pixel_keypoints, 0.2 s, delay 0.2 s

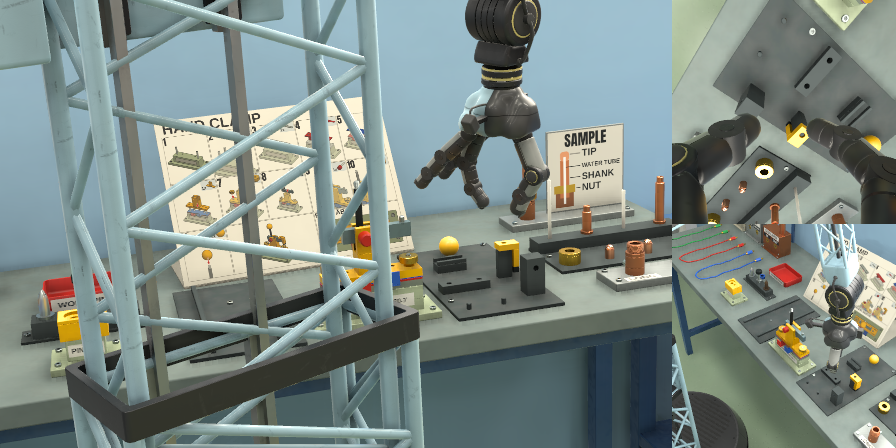R 250 -40 1621, 4 94 34, -76 -20 62, 40, tips 0 -33 176, 30 124 157, 0 30 178, -30 124 157. Camera 585, -7 -96 -28

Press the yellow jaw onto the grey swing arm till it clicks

R669359549678476540661460552t500500500i500500500m500500500r500500500
